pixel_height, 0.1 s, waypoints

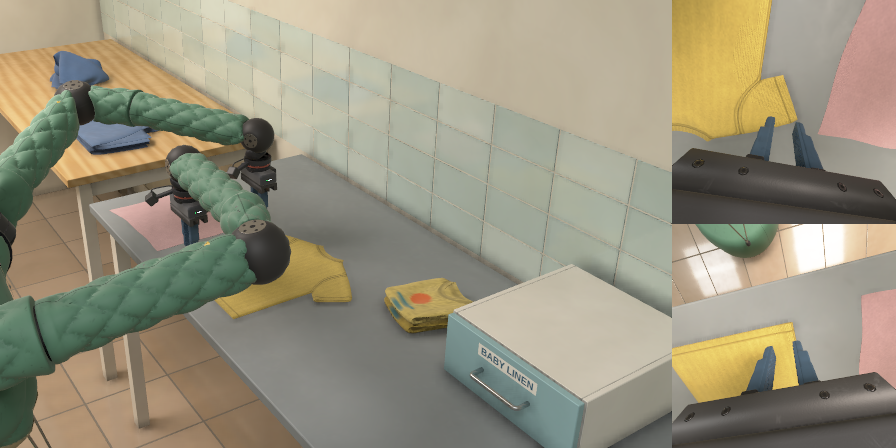R -344 943 1761, 0 100 0, -56 0 83, 25. L -193 943 1948, 0 100 0, -56 0 83, 26. Base. Camera 1020, 0 45 89, 100 -1 0

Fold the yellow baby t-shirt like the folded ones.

R190254046500500500500 L259220046500500500500 B500500500
